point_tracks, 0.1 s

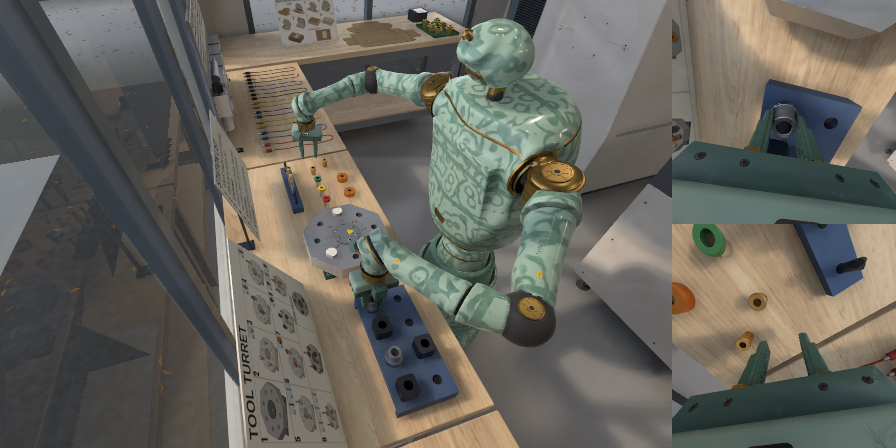R -109 -284 1322, 2 69 73, -100 -4 6, 42. L 92 197 842, 2 69 73, 95 -23 19, 30. Base. Camera 1621, -3 -69 -73
0: (305.7, 126.3, 1.235)
1: (315.8, 153.2, 1.321)
2: (300.6, 152.8, 1.324)
10: (373.6, 272.5, 0.755)
11: (379.7, 296.7, 0.847)
12: (361.7, 302.1, 0.837)
base: (0.000, 0.000, 0.000)

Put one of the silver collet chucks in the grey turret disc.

0: (305.8, 126.2, 1.235)
1: (315.8, 153.1, 1.321)
2: (300.7, 152.7, 1.324)
10: (373.9, 267.8, 0.741)
11: (374.6, 294.6, 0.830)
12: (367.2, 296.7, 0.826)
base: (0.000, 0.000, -0.001)
